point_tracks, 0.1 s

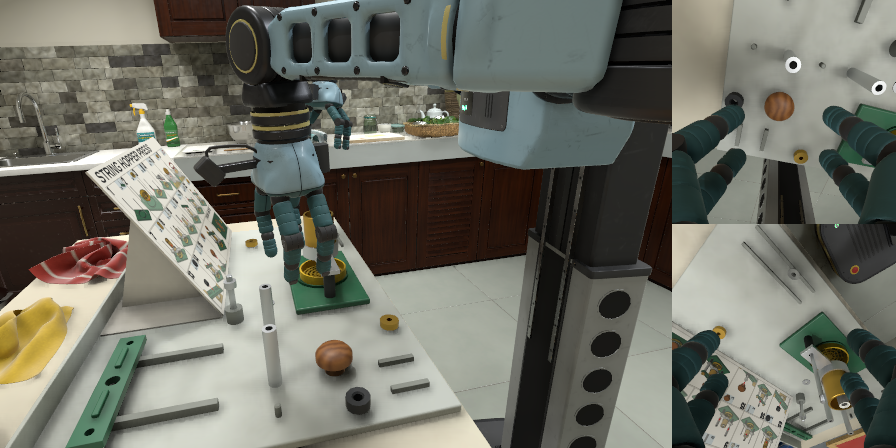R -32 -188 904, -4 99 15, 86 11 -50, 89, tips 18 -53 131, 19 52 131, -19 52 131, -19 -52 131. L -48 35 453, 6 92 38, -45 -31 84, 54, tips 18 35 131, 19 -35 131, -19 -37 131, -19 36 131. Base. Camera 377, -4 -94 -34
0: (323.1, 88.5, 0.886)
1: (302.1, 142.0, 0.931)
2: (341.4, 142.4, 0.877)
3: (0.018, -0.053, 0.131)
4: (0.019, 0.052, 0.131)
5: (-0.019, 0.052, 0.131)
6: (-0.019, -0.052, 0.131)
10: (283.1, 150.5, 0.408)
11: (283.2, 241.8, 0.484)
12: (306.3, 265.9, 0.422)
13: (0.018, 0.035, 0.131)
14: (0.019, -0.035, 0.131)
15: (-0.019, -0.037, 0.131)
16: (-0.019, 0.036, 0.131)
base: (0.000, 0.000, 0.000)

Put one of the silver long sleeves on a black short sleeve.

0: (324.5, 88.7, 0.914)
1: (300.7, 140.6, 0.954)
2: (345.7, 140.9, 0.905)
3: (0.018, -0.060, 0.131)
4: (0.019, 0.059, 0.131)
5: (-0.019, 0.060, 0.131)
6: (-0.019, -0.059, 0.131)
10: (274.7, 159.6, 0.415)
11: (280.2, 249.9, 0.488)
12: (289.9, 273.4, 0.427)
13: (0.018, 0.031, 0.131)
14: (0.019, -0.031, 0.131)
15: (-0.019, -0.032, 0.131)
16: (-0.019, 0.031, 0.131)
